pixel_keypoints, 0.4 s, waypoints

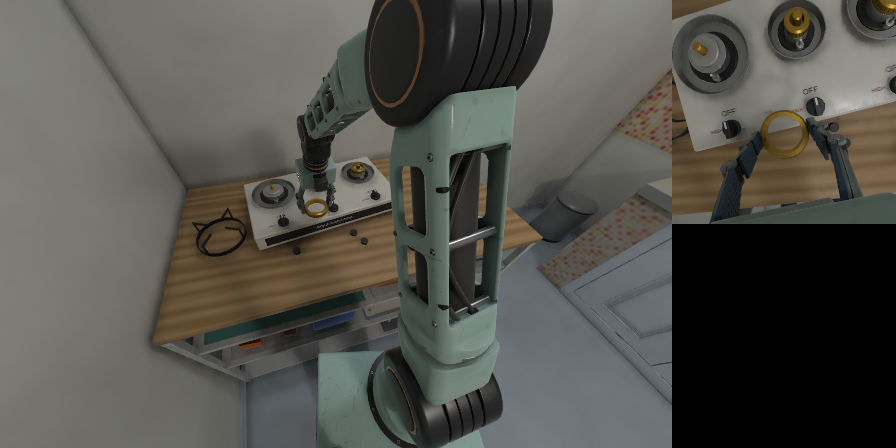R -64 -64 724, -7 50 86, 93 -28 24, 77. Camera 1513, 0 -66 -75

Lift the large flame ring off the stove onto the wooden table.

R499468519484505519509495512
